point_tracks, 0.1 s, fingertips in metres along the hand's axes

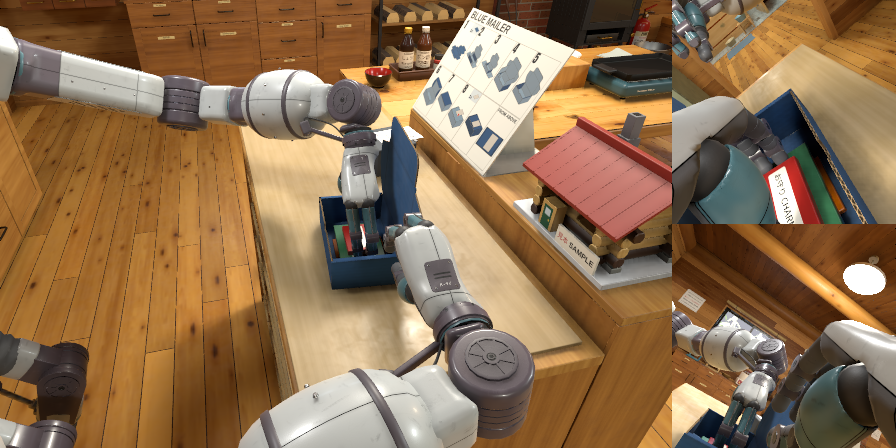R 91 49 702, -13 1 99, -10 -99 -1, 14, tips 21 41 153, 30 75 155, 6 76 155. L 43 20 952, 6 82 57, -14 -56 82, 80, tips 21 -7 153, 30 -107 155, 6 -108 154. Base. Camera 1388, -1 -82 -57
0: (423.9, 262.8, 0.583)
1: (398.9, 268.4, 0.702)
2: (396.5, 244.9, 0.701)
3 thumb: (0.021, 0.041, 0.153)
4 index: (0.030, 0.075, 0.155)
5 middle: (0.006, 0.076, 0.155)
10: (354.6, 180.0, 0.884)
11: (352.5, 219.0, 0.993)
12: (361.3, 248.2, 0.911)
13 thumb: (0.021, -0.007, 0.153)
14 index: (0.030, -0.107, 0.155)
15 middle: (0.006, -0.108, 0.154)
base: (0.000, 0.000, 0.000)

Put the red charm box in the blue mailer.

0: (424.1, 262.8, 0.583)
1: (399.1, 268.4, 0.702)
2: (396.7, 244.9, 0.702)
3 thumb: (0.021, 0.040, 0.154)
10: (354.5, 181.0, 0.886)
11: (353.0, 221.8, 0.989)
12: (360.6, 246.9, 0.919)
13 thumb: (0.020, -0.007, 0.153)
14 index: (0.030, -0.106, 0.155)
15 middle: (0.006, -0.107, 0.154)
